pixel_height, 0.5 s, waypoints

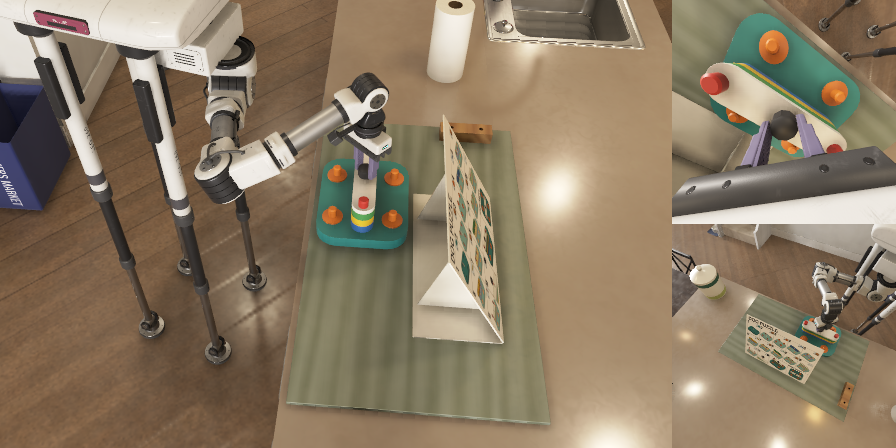R 80 1087 1108, 1 100 -1, -67 1 74, 35. Base. Camera 1226, 1 76 65, 100 -1 0

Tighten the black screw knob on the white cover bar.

R365168139500578499497 B500500500
